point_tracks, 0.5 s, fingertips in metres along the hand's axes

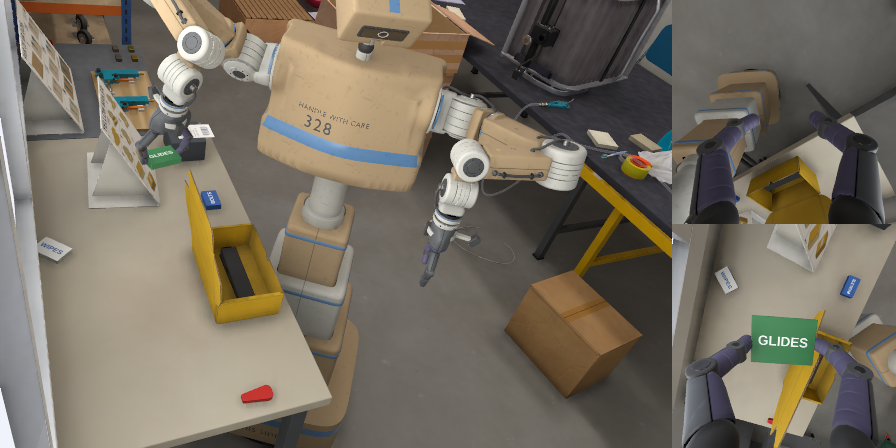R -396 -158 1349, -37 58 73, 74 -30 61, 67, tips 0 -43 146, 0 40 146. L 208 107 1389, -21 75 62, -18 60 -78, 59, tips 0 38 146, 0 -37 146. Base. Camera 1942, 21 -75 -62
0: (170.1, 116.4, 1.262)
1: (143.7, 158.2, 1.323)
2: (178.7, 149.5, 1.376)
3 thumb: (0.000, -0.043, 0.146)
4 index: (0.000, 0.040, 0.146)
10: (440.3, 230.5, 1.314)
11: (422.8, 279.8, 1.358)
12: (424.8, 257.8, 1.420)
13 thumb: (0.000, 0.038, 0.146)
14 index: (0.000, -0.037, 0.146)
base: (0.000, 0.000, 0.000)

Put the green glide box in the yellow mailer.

0: (221.4, 115.5, 1.257)
1: (195.8, 155.4, 1.326)
2: (224.8, 149.9, 1.366)
3 thumb: (0.000, -0.013, 0.140)
4 index: (0.000, -0.003, 0.132)
10: (440.4, 230.5, 1.314)
11: (422.8, 279.9, 1.358)
12: (424.8, 257.6, 1.420)
